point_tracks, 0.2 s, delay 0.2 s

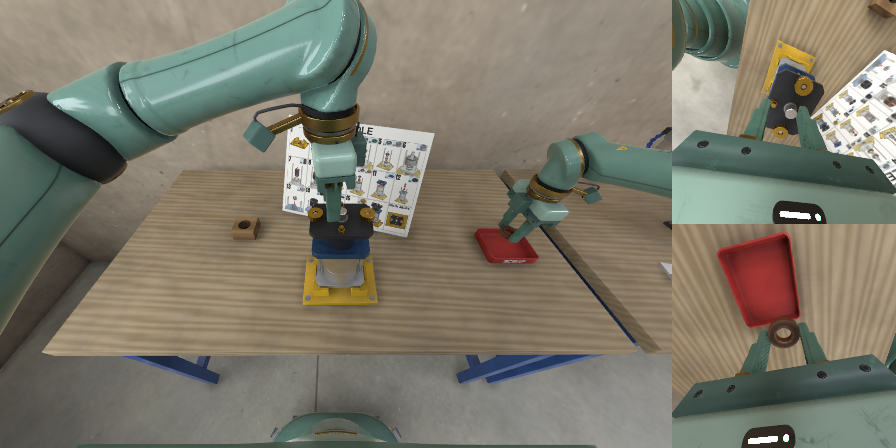R 444 16 572, -1 67 74, 2 74 -67, 40. L -7 -33 367, 0 66 75, -15 -74 66, 38. Base. Head 0 48. Camera 546, 0 -67 -74
0: (541.5, 193.2, 0.484)
1: (502.7, 220.7, 0.593)
2: (515.4, 238.7, 0.552)
10: (328.7, 132.0, 0.277)
11: (328.1, 191.6, 0.386)
12: (333.0, 215.7, 0.348)
base: (0.000, 0.000, 0.000)
head: (0.001, 0.839)

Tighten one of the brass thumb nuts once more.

0: (542.0, 187.3, 0.515)
1: (506.3, 215.6, 0.621)
2: (516.4, 229.4, 0.587)
10: (259.3, 145.3, 0.266)
11: (268.6, 206.2, 0.370)
12: (288.4, 225.7, 0.341)
